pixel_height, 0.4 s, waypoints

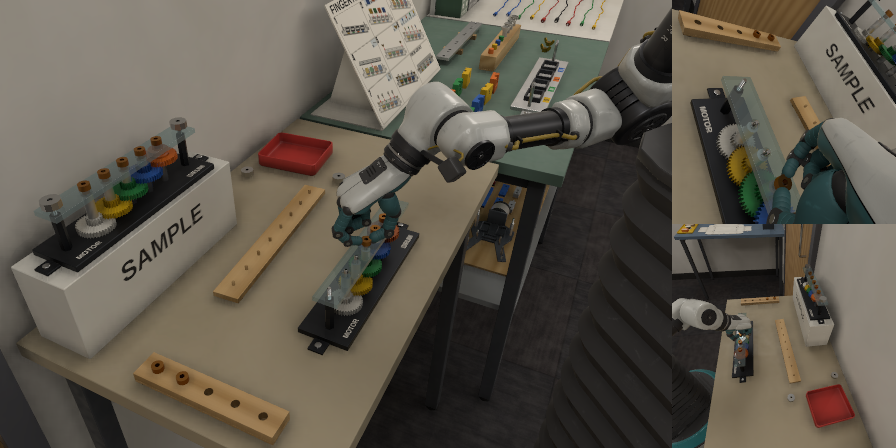R 44 537 680, 1 100 0, -97 1 -24, 4, tips 17 33 106, 18 59 107, 7 45 63, -10 43 56, -22 42 51. Base. Camera 608, 0 59 81, 100 0 0

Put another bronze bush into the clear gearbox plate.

R364246066500500500497t500502499i501494497m500500500r500500500l500500500 B500500500
